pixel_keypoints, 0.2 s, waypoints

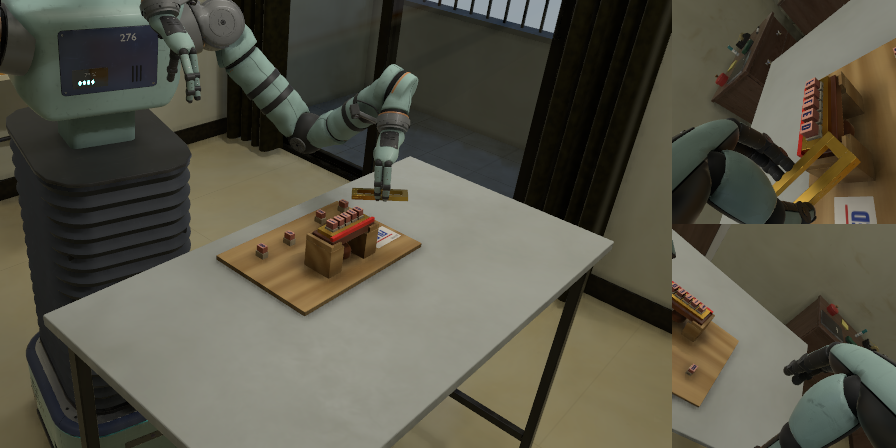R -262 -236 1159, -9 86 50, 57 46 -69, 81, tips 13 -10 103, 18 89 104, 3 89 105. L 85 -64 1305, -7 90 44, 7 -44 90, 31, tips 13 -17 105, 17 -60 105, 3 -61 105. Camera 1489, 9 -86 -50

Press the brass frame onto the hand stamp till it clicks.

R344186500335279500359307500 L533341478530432467535441475t501480495i500513497m500508498
